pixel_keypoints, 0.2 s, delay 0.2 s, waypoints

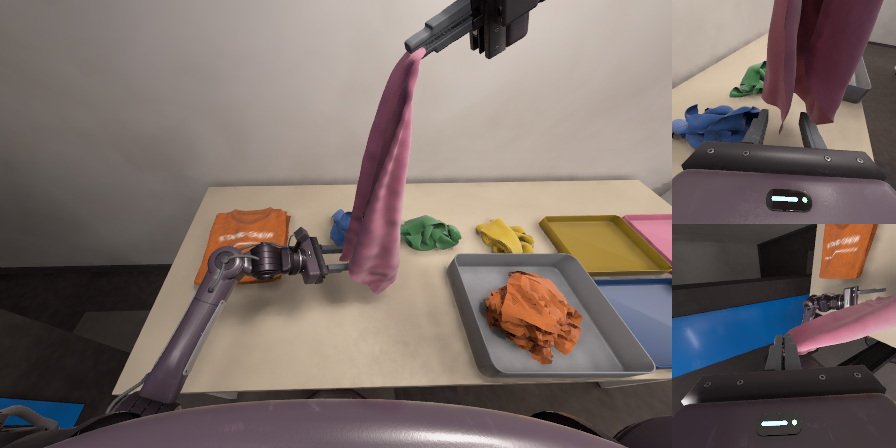R 103 -223 303, -85 44 28, 49 49 72, 2. L 22 91 640, 88 3 48, 30 74 -60, 44. Base. Head 0 50. Camera 756, 0 -64 -77

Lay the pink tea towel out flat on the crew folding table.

R682138494578223503581245492 L465552501510562508505538493 B500500500
